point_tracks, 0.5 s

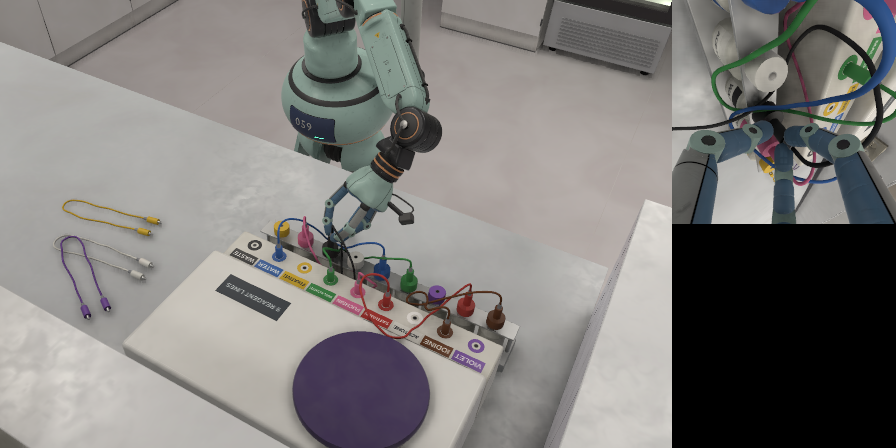R -1 18 1254, -58 75 32, -67 -22 -71, 11, tips 0 -20 146, 8 4 145, -9 5 145. Base. Camera 1027, 1 -71 -70
0: (371.8, 184.9, 1.216)
1: (339.8, 234.2, 1.265)
2: (329.1, 230.9, 1.243)
3: (0.000, -0.020, 0.146)
4: (0.008, 0.004, 0.145)
5: (-0.009, 0.005, 0.145)
base: (0.000, 0.000, 0.000)

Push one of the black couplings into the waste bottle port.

0: (371.3, 189.2, 1.222)
1: (337.8, 237.5, 1.268)
2: (330.9, 235.4, 1.254)
4: (0.001, 0.000, 0.140)
5: (-0.002, 0.001, 0.141)
